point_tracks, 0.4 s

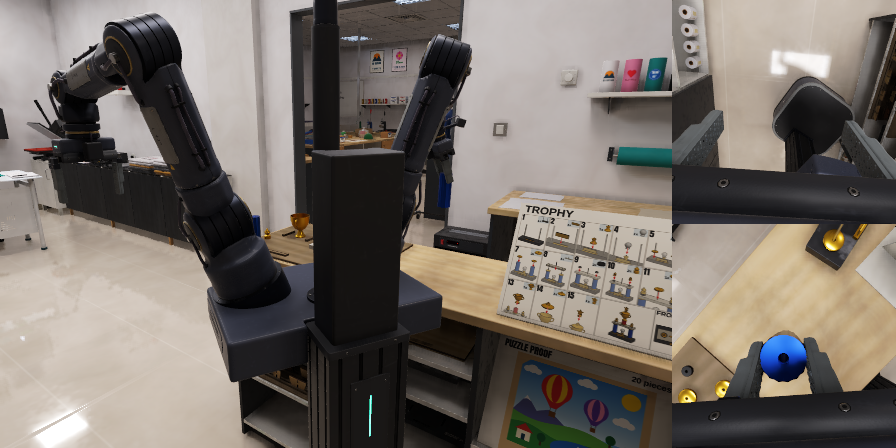R 336 -141 1247, 33 89 32, 21 26 -94, 36. L -546 -69 914, 0 96 27, 58 -22 79, 110. Base. Camera 1361, 0 -96 -27
0: (434.8, 139.5, 1.208)
1: (440.6, 175.5, 1.273)
2: (449.1, 178.3, 1.220)
10: (82.7, 137.5, 0.882)
11: (120.3, 187.7, 0.965)
12: (59.5, 197.0, 0.863)
base: (0.000, 0.000, 0.000)

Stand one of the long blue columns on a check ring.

0: (469.5, 136.6, 1.176)
1: (476.7, 174.0, 1.231)
2: (483.2, 176.4, 1.187)
10: (82.8, 137.5, 0.882)
11: (120.4, 187.6, 0.965)
12: (59.6, 196.9, 0.863)
